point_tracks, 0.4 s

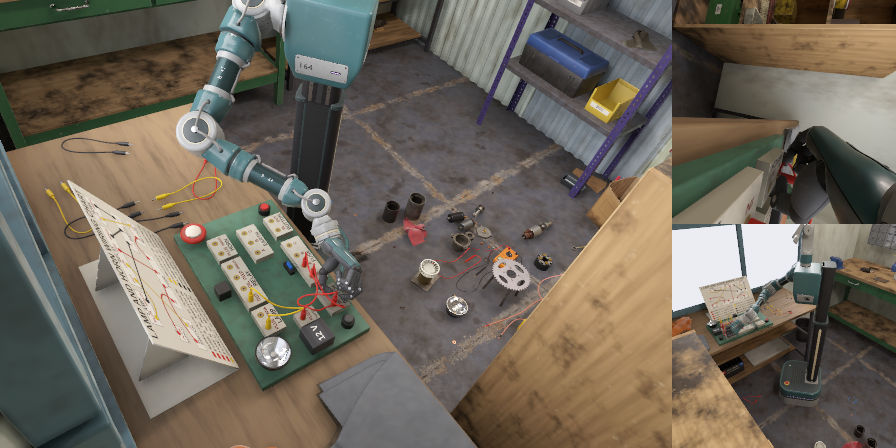R 0 173 1148, -28 95 -12, 96 27 -6, 9, tips 17 30 107, 18 64 108, 6 43 74, -10 40 66, -22 39 60. Base. Camera 1791, 14 -66 -74
0: (349.3, 248.3, 1.162)
1: (328.8, 296.3, 1.149)
2: (340.9, 299.9, 1.147)
3: (0.017, 0.030, 0.107)
4: (0.018, 0.064, 0.108)
5: (0.006, 0.043, 0.074)
6: (-0.010, 0.040, 0.066)
7: (-0.022, 0.039, 0.060)
base: (0.000, 0.000, 0.000)

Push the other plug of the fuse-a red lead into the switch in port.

0: (348.3, 251.7, 1.156)
1: (327.9, 300.1, 1.142)
2: (339.9, 303.6, 1.140)
4: (0.017, 0.064, 0.108)
6: (-0.010, 0.041, 0.066)
7: (-0.021, 0.039, 0.060)
